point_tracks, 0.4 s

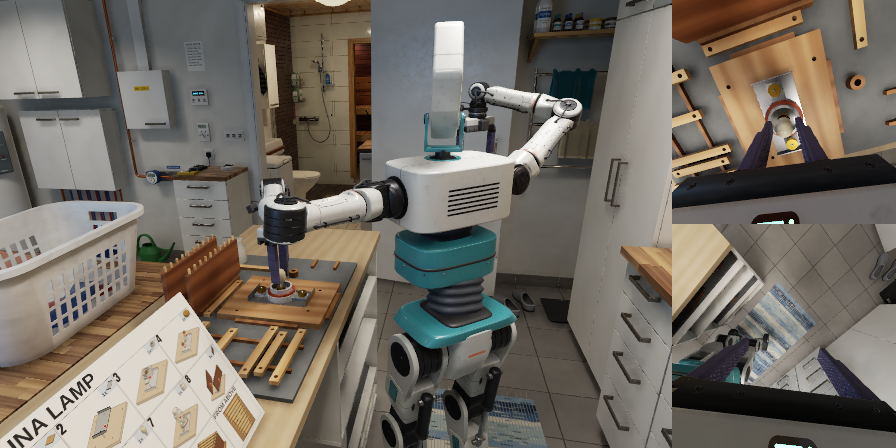R 521 -232 1615, 3 94 33, 91 -16 38, 128. L -163 150 1248, 3 94 33, 39 -31 87, 42. Base. Camera 647, -3 -94 -33
0: (475.4, 129.2, 1.575)
1: (457.3, 163.6, 1.586)
2: (488.1, 159.4, 1.643)
10: (276.0, 236.0, 1.209)
11: (284.4, 270.1, 1.275)
12: (273.7, 278.9, 1.221)
base: (0.000, 0.000, 0.000)

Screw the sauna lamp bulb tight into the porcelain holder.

0: (475.4, 129.2, 1.575)
1: (457.3, 163.7, 1.586)
2: (488.1, 159.4, 1.643)
10: (275.9, 236.0, 1.209)
11: (275.3, 270.5, 1.274)
12: (283.2, 278.4, 1.222)
